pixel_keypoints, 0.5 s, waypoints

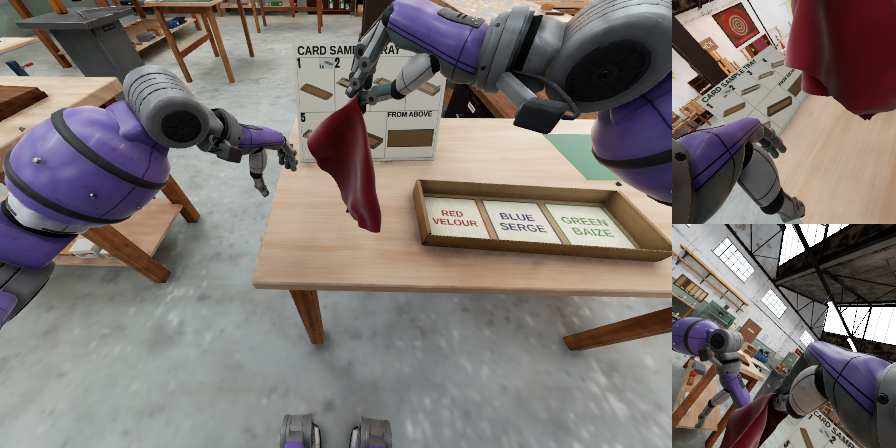R 30 -176 294, -60 15 79, -61 -73 -32, 0, tips 16 37 125, 21 51 126, 8 49 126, -13 47 122. L -122 -98 472, 6 56 83, -53 72 -45, 70, tips 15 -4 124, 21 -89 125, 4 -89 125, -12 -90 122. Base. Camera 1272, 0 -62 -79

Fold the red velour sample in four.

R615162557526307500517288492t503534483i498479490m497489493r500500500 L416344485429440513457401479t500500500i500500500m500500500r500500500 B500500500
